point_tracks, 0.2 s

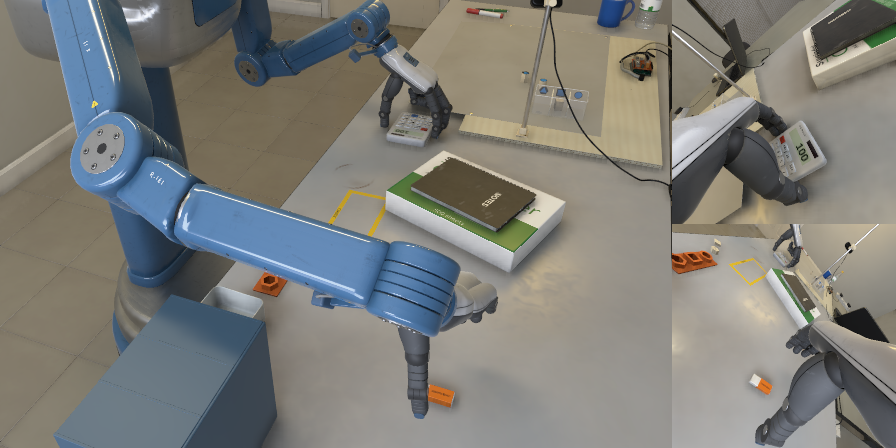R 144 189 858, 16 81 57, 36 -58 73, 136, tips 21 -22 171, 30 155 173, 5 156 174, -17 157 169, -40 153 142. L 190 -252 1524, 2 79 62, -93 -21 30, 114, tips 21 1 177, 33 -134 178, 9 -134 178, -14 -57 94, -30 -56 85. Camera 1529, -1 -78 -62
0: (429.9, 293.4, 0.790)
1: (421.2, 399.0, 0.801)
2: (447.8, 317.2, 0.915)
3: (0.021, -0.022, 0.171)
4: (0.030, 0.155, 0.173)
5: (0.005, 0.156, 0.174)
6: (-0.017, 0.157, 0.169)
7: (-0.040, 0.153, 0.142)
10: (412.6, 79.7, 1.451)
11: (384.6, 119.7, 1.544)
12: (435.6, 128.1, 1.505)
13: (0.021, 0.001, 0.177)
14: (0.033, -0.134, 0.178)
15: (0.009, -0.134, 0.178)
16: (-0.014, -0.057, 0.094)
17: (-0.030, -0.056, 0.085)

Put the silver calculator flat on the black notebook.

0: (429.9, 293.6, 0.790)
1: (421.1, 399.1, 0.802)
2: (447.7, 317.4, 0.915)
6: (-0.018, 0.158, 0.168)
10: (412.4, 80.9, 1.453)
11: (384.5, 120.8, 1.547)
12: (435.4, 129.2, 1.507)
13: (0.022, 0.001, 0.177)
15: (0.009, -0.135, 0.178)
16: (-0.014, -0.057, 0.093)
17: (-0.030, -0.056, 0.084)
